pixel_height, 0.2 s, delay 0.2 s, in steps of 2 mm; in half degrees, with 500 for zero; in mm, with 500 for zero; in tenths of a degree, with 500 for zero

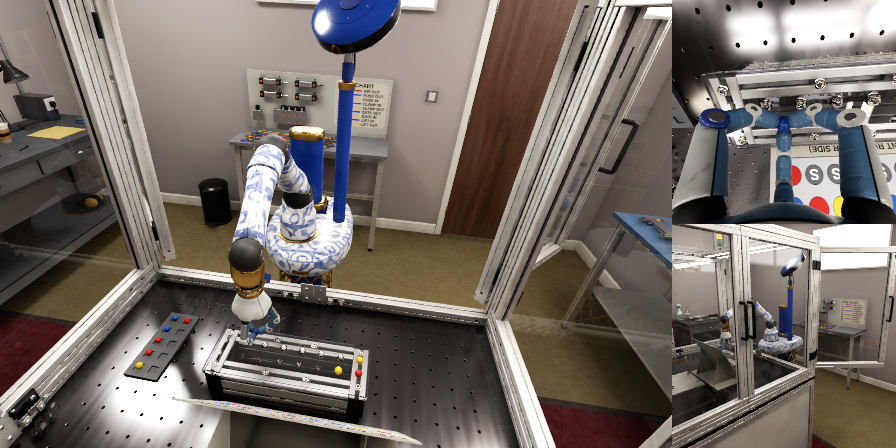R -172 701 587, 0 100 0, 73 0 -68, 13, tips 0 -15 132, 13 7 132, -12 7 132. Base. Camera 1682, 3 52 85, 100 -5 0

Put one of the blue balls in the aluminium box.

R295348490500500500487t500503498i494497497m505497497 B500500500
